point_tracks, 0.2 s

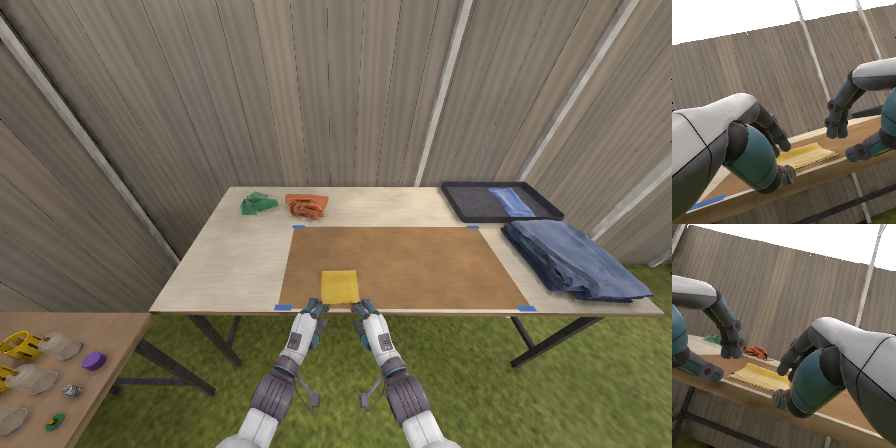R 67 300 725, -37 -1 93, 0 -100 -1, 24, tips 21 36 153, 30 80 154, 6 80 154. L -42 298 724, 41 -1 91, 0 100 1, 24, tips 21 -36 153, 30 -80 154, 6 -80 154. Base. Head 0 42. Camera 1551, 0 -74 -67
0: (375.8, 332.9, 0.613)
1: (355.8, 322.4, 0.725)
2: (355.8, 308.9, 0.725)
3: (0.021, 0.036, 0.153)
4: (0.030, 0.080, 0.154)
5: (0.006, 0.080, 0.154)
10: (302.0, 332.0, 0.614)
11: (322.1, 321.9, 0.724)
12: (322.1, 308.4, 0.724)
13: (0.021, -0.036, 0.153)
14: (0.030, -0.080, 0.154)
15: (0.006, -0.080, 0.154)
base: (0.000, 0.000, 0.000)
head: (-0.001, 0.732)

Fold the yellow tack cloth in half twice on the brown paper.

0: (374.2, 339.5, 0.617)
1: (354.1, 326.2, 0.729)
2: (354.2, 313.0, 0.726)
5: (0.006, 0.081, 0.154)
10: (303.8, 338.8, 0.617)
11: (323.4, 325.7, 0.728)
12: (323.3, 312.5, 0.725)
head: (-0.001, 0.731)
